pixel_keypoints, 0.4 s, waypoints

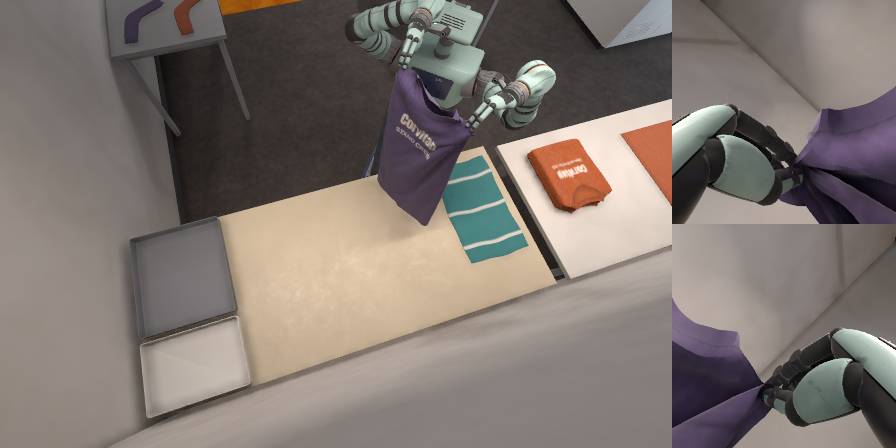R 193 -453 914, -35 83 44, -31 34 -89, 0, tips 16 38 103, 19 49 106, 5 41 103. L 359 -260 849, -58 64 50, 54 -16 83, 0, tips 14 -36 103, 18 -49 106, 2 -47 105. Base. Camera 1430, 3 -34 -94

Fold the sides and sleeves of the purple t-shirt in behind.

R586192500566262500566261500t502528483i496474487m500494496 L673294500635352499634351499t503471483i498525487m502510495 B500500500
